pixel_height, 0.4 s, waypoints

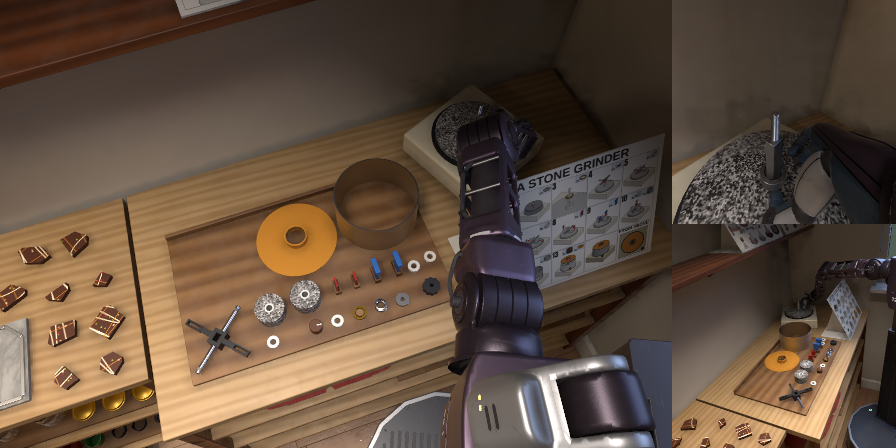R 276 1046 812, -49 81 33, 57 1 82, 28, tips 12 11 91, 13 68 91, 6 36 62, -8 34 54, -18 33 49. Base. Camera 1156, -6 88 47, 100 7 0

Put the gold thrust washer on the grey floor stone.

R480124127500500500502t500499500i499501500m500500501r500500501l500500500 B500500500
